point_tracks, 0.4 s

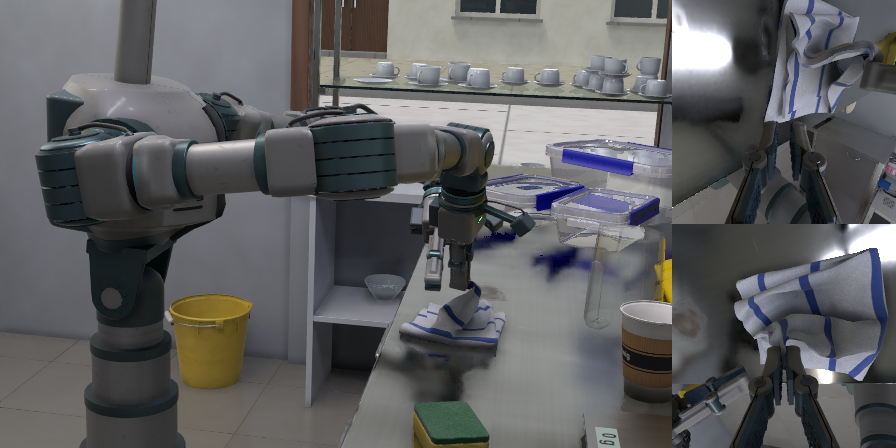R 187 82 1484, 3 85 52, -44 48 -76, 2. L 157 88 1592, -14 84 -53, -10 -54 -84, 11. Base. Camera 501, 3 -97 -24
0: (461.8, 208.8, 1.422)
1: (461.7, 273.5, 1.493)
2: (456.6, 281.2, 1.476)
10: (438.6, 215.7, 1.655)
11: (432.1, 272.9, 1.579)
12: (432.4, 282.4, 1.605)
base: (0.000, 0.000, 0.000)

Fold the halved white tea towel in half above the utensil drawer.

0: (448.7, 208.8, 1.465)
1: (449.2, 277.1, 1.523)
2: (442.2, 282.1, 1.509)
10: (442.4, 202.2, 1.718)
11: (436.3, 258.3, 1.646)
12: (436.4, 264.3, 1.663)
